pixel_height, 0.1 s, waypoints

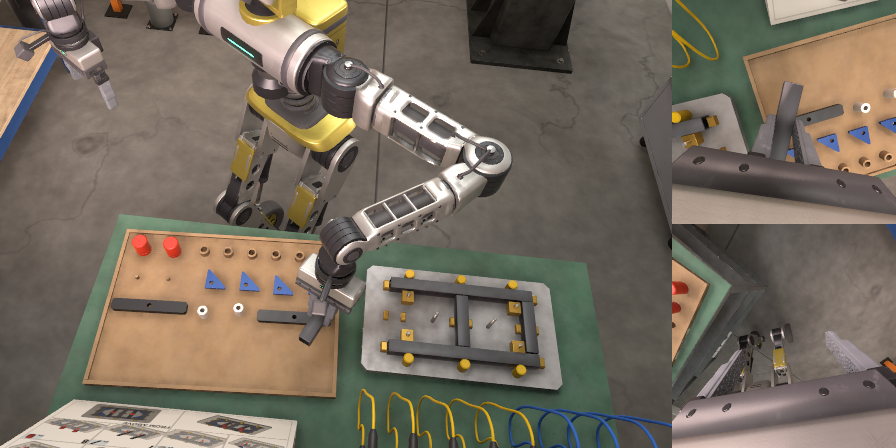R -461 806 803, 0 100 0, -75 0 66, 110. L 23 921 359, -14 97 -22, -86 -1 52, 24. Base. Camera 1032, 5 85 52, 100 -6 0

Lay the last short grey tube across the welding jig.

R093087226500500500500 L360305111500474499476 B500500500
